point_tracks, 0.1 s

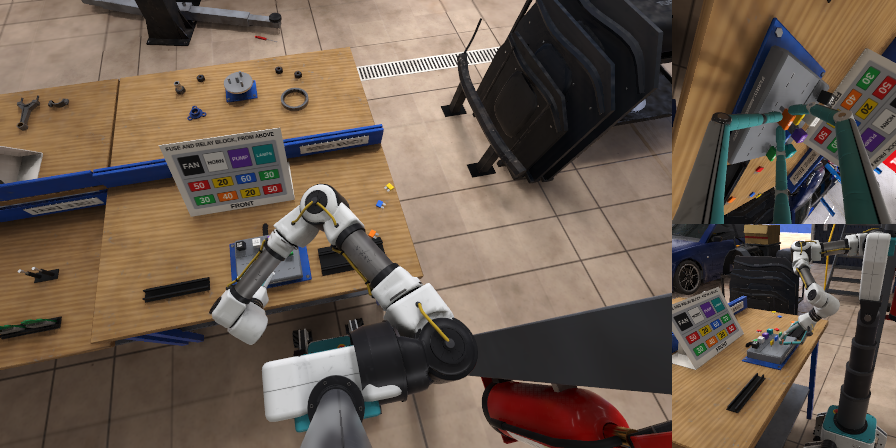R -264 171 1072, -14 -30 94, -13 -94 -32, 19, tips 0 -10 195, 18 4 198, -19 4 198. Base. Camera 1134, 0 -41 -91
0: (254.7, 290.3, 0.959)
1: (259.3, 277.6, 1.078)
2: (256.9, 267.6, 1.065)
3: (0.000, -0.010, 0.195)
4: (0.018, 0.004, 0.198)
5: (-0.019, 0.004, 0.198)
base: (0.000, 0.000, 0.000)

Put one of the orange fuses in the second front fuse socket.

0: (254.9, 290.2, 0.961)
1: (259.1, 275.7, 1.078)
2: (257.6, 269.5, 1.071)
3: (0.000, -0.009, 0.196)
4: (0.002, 0.001, 0.194)
5: (-0.003, 0.001, 0.194)
